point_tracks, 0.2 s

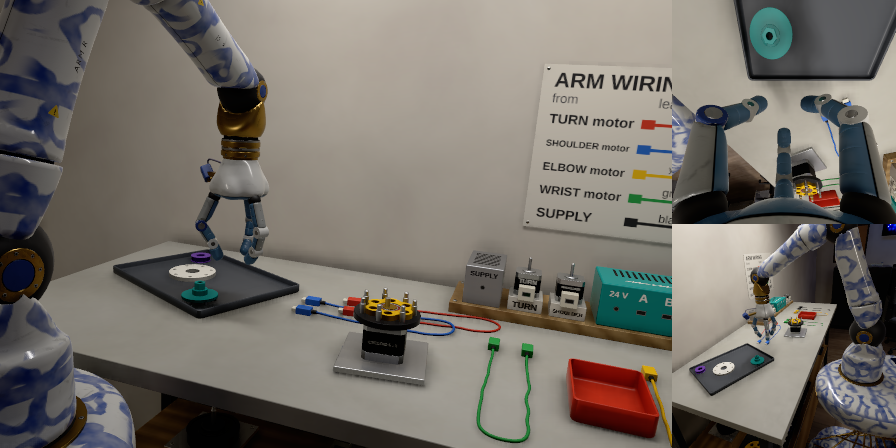R -157 44 884, -6 98 20, 96 0 29, 44, tips 0 -30 147, 26 15 146, -26 15 146. Base. Camera 346, 6 -98 -21
0: (239.0, 175.6, 0.860)
1: (216.4, 250.5, 0.875)
2: (256.8, 250.0, 0.894)
3: (0.000, -0.030, 0.147)
4: (0.026, 0.015, 0.146)
5: (-0.026, 0.015, 0.146)
base: (0.000, 0.000, 0.000)

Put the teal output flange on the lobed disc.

0: (214.2, 179.6, 0.885)
1: (193.1, 252.2, 0.902)
2: (232.7, 251.6, 0.920)
